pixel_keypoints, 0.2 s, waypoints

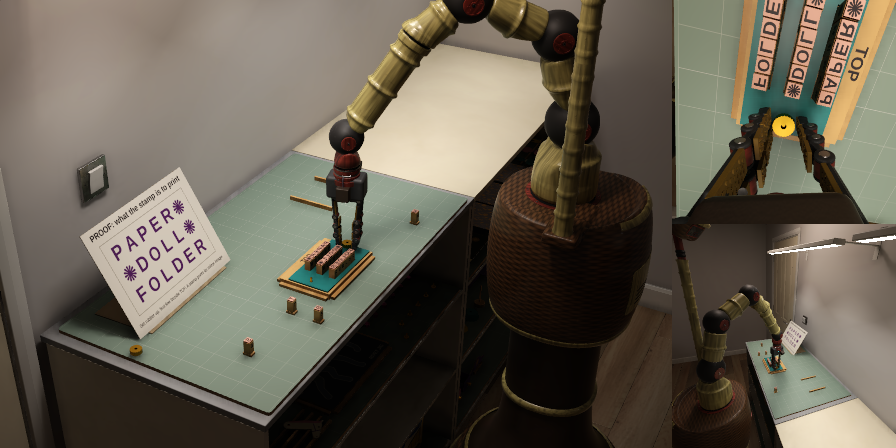R 28 36 2412, 1 86 52, -97 -12 22, 29. Base. Camera 2228, 0 -86 -51

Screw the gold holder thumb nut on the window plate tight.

R510457500517514508504526491 B500500500
